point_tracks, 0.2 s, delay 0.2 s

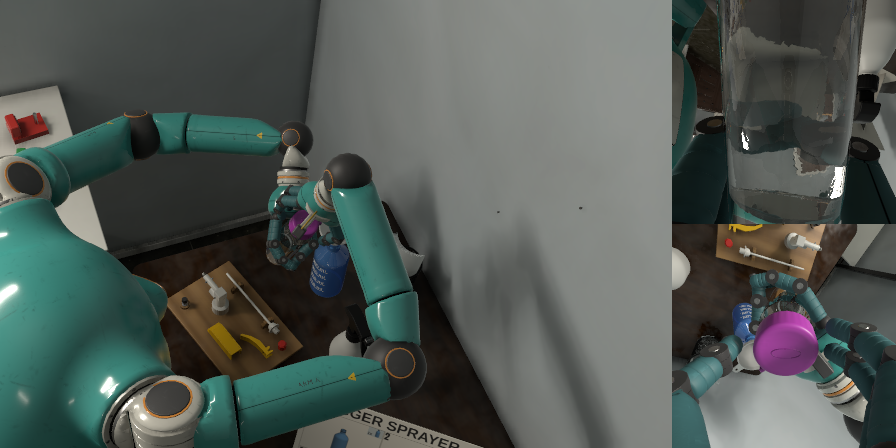R -55 1 1531, -31 32 89, -78 -62 -5, 68, tips 0 -44 146, 12 42 147, -12 42 147. L -84 76 1608, -2 100 -3, 96 3 27, 0, tips 0 4 141, 12 0 143, -12 1 143. Base. Camera 2300, 11 -56 -82
0: (324.4, 200.6, 1.423)
1: (323.4, 239.0, 1.533)
2: (284.7, 208.3, 1.528)
3: (0.000, -0.044, 0.146)
4: (0.012, 0.042, 0.147)
5: (-0.012, 0.042, 0.147)
10: (291.7, 199.5, 1.611)
11: (295.2, 263.5, 1.610)
12: (284.8, 263.3, 1.605)
13: (0.000, 0.004, 0.141)
14: (0.012, 0.000, 0.143)
15: (-0.012, 0.001, 0.143)
base: (0.000, 0.000, 0.000)

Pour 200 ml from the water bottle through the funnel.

0: (324.3, 200.6, 1.423)
1: (319.8, 236.1, 1.532)
2: (288.1, 211.0, 1.528)
3: (0.000, -0.035, 0.146)
4: (0.012, 0.033, 0.147)
5: (-0.012, 0.033, 0.147)
10: (291.7, 199.4, 1.610)
11: (295.2, 263.4, 1.610)
12: (284.8, 263.2, 1.605)
13: (0.000, -0.015, 0.129)
14: (0.012, 0.013, 0.136)
15: (-0.012, 0.014, 0.135)
